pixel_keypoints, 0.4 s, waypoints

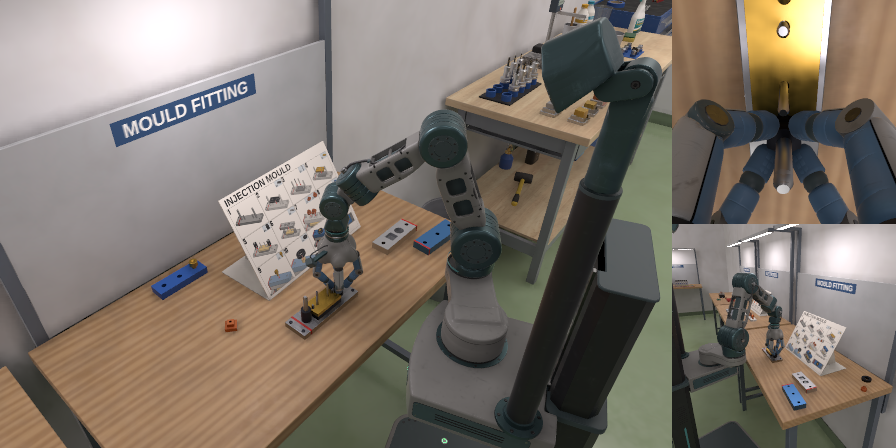R 6 156 1333, 2 80 60, -7 -60 80, 20, tips 0 -19 157, 19 0 157, 0 20 157, -20 0 157. Base. Camera 1819, -1 -81 -59

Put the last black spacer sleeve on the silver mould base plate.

R501534501502592502501580498t500499500i501500500m500501500r499500500 B500500500
